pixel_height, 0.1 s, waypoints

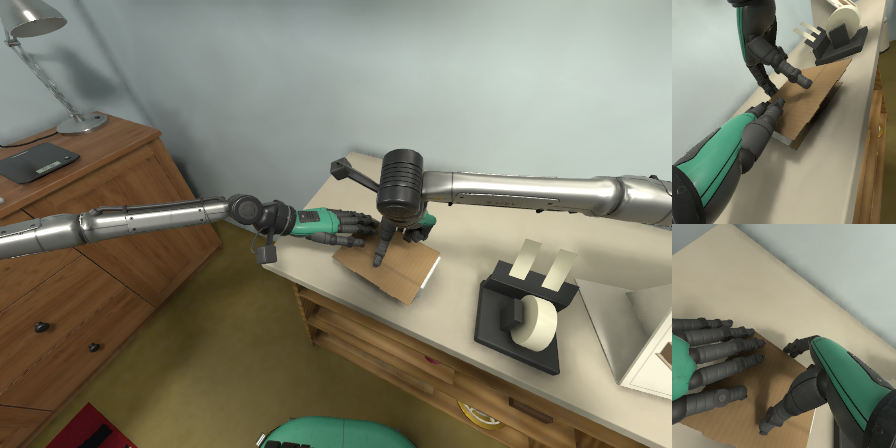R 108 394 299, -9 99 -12, 61 15 78, 96, tips 15 -12 123, 23 105 124, 7 107 125, -10 40 66, -22 40 59. L -6 447 317, 29 96 0, -91 28 -30, 30, tips 56 -104 74, 27 -142 98, 4 -154 101, -18 -146 97, -40 -121 88. Base. Camera 455, -1 74 67, 100 1 0

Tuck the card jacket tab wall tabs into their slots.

R389247049505500495500t499500500i500500500m500500500r500500499l500500499 L333254000496501505485t500500500i501501501m499511511r500509510l499498497 B500500500
